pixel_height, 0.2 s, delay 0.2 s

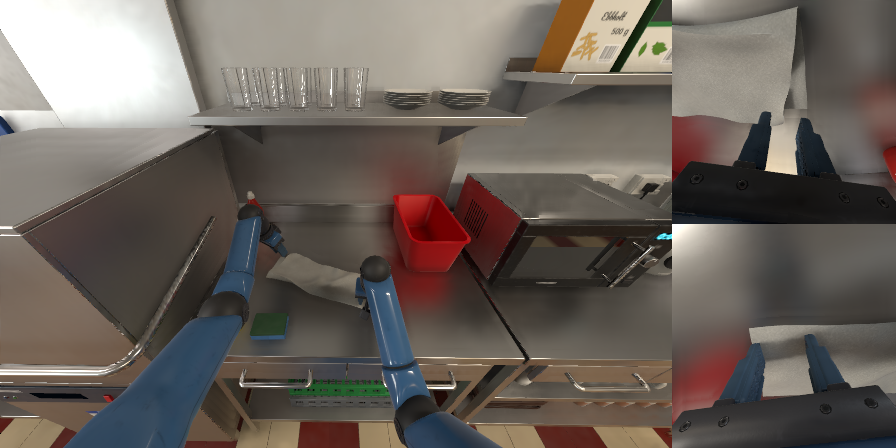R 113 646 469, 5 96 27, -99 1 15, 47. L -220 599 665, 24 93 28, -82 3 58, 31. Camera 664, 0 58 82, 100 0 0

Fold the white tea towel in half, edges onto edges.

R368300016500500500501 L281249073489472508516
